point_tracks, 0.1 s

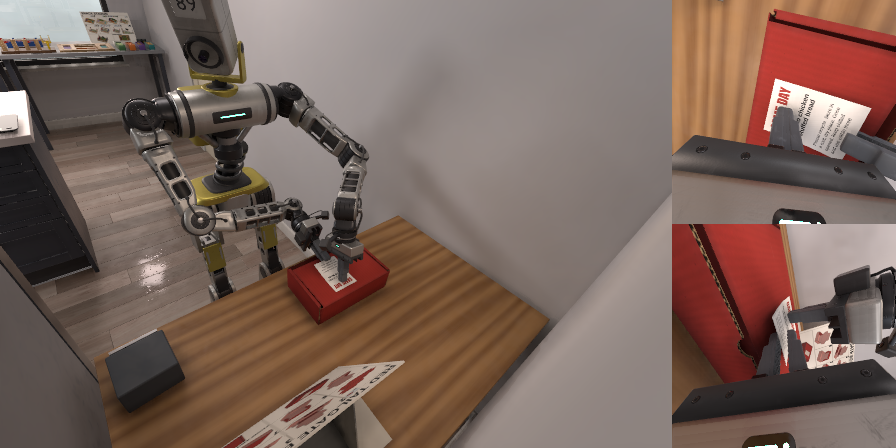R -33 106 955, 55 75 -38, 27 -59 -76, 11. L 20 154 907, -3 93 36, -63 -30 72, 0. Base. Camera 1567, 8 -79 -61
0: (304.4, 228.2, 1.001)
1: (323.1, 260.2, 0.967)
2: (325.6, 255.1, 0.943)
10: (343.4, 238.3, 0.863)
11: (339.6, 274.5, 0.914)
12: (344.0, 277.4, 0.900)
base: (0.000, 0.000, 0.000)

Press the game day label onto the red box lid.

0: (300.6, 223.9, 1.008)
1: (318.9, 255.6, 0.975)
2: (321.2, 250.5, 0.951)
10: (343.5, 239.5, 0.866)
11: (339.7, 275.5, 0.917)
12: (344.1, 278.4, 0.902)
